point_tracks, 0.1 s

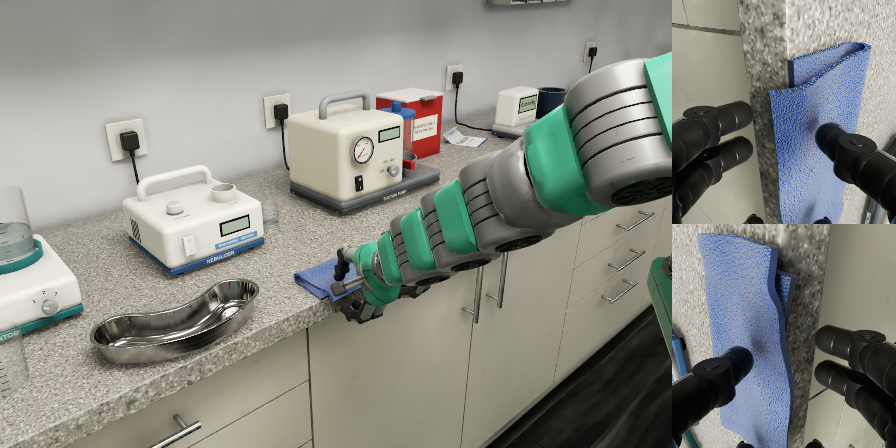R 92 82 942, -55 39 74, 50 86 -8, 35, tips 0 -27 146, 12 26 146, -12 26 147. L 17 109 885, -39 34 86, -36 -91 20, 36, tips 0 27 145, 12 -26 147, -12 -26 147. Camera 473, -2 -91 -41
0: (435.5, 245.3, 0.853)
1: (380.0, 256.2, 0.944)
2: (396.0, 284.0, 0.939)
3: (0.000, -0.027, 0.146)
4: (0.012, 0.026, 0.146)
5: (-0.012, 0.026, 0.147)
10: (379.3, 270.6, 0.782)
11: (339.5, 273.9, 0.891)
12: (351.9, 305.9, 0.880)
13: (0.000, 0.027, 0.145)
14: (0.012, -0.026, 0.147)
15: (-0.012, -0.026, 0.147)

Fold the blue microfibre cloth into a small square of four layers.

0: (430.1, 242.1, 0.858)
1: (375.2, 253.3, 0.949)
2: (391.2, 281.0, 0.944)
3: (0.000, -0.027, 0.145)
5: (-0.012, 0.025, 0.147)
10: (375.8, 266.7, 0.789)
11: (336.4, 270.2, 0.897)
12: (348.8, 302.1, 0.886)
13: (0.000, 0.028, 0.146)
14: (0.012, -0.025, 0.146)
15: (-0.012, -0.026, 0.146)
